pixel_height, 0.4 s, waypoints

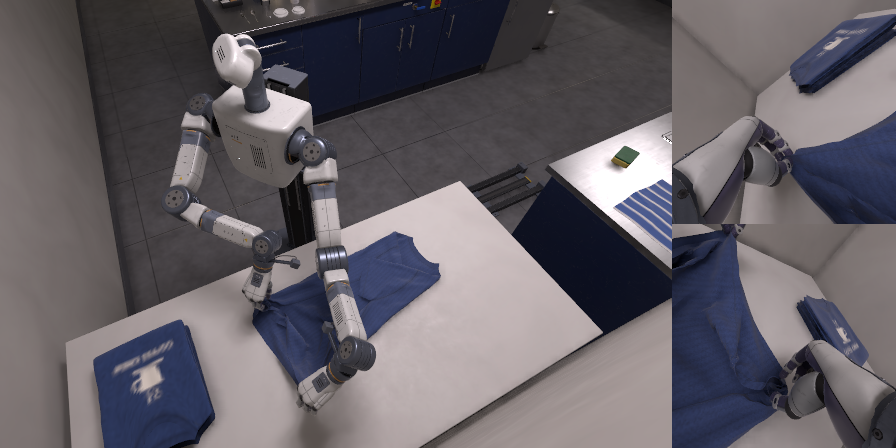R -236 1113 492, 0 100 0, -38 0 -92, 13, tips 15 27 124, 15 65 126, 6 43 74, -10 40 66, -21 39 60. L -74 1071 201, -14 99 -9, 84 17 52, 0, tips 16 -43 122, 21 -56 125, 5 -55 124, -13 -52 122, -28 -53 109. Base. Camera 1183, 0 81 59, 100 0 0

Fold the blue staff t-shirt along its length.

R264301064500500500498t500502500i500499500m500500500r501500500l500500500 L308394112t500492497i499506498m500502499r500500500l500500500 B500500500
